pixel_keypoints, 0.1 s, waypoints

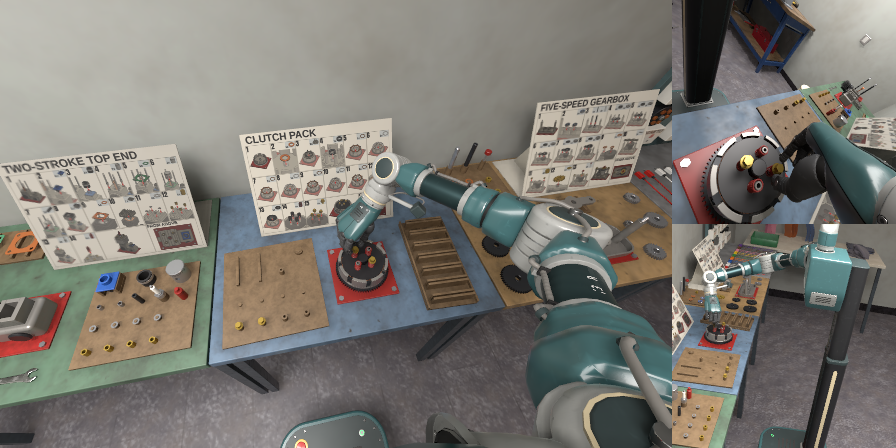R 51 59 736, 0 59 80, -79 49 -36, 9, tips 14 29 125, 15 64 125, 6 43 73, -10 41 65, -22 39 59. Base. Head -11 53. Camera 1529, 0 -60 -80

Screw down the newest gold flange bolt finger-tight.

R521491500521525506516541494t500500500i500500500m500500500r500500501l500500500 B500500500 E497498
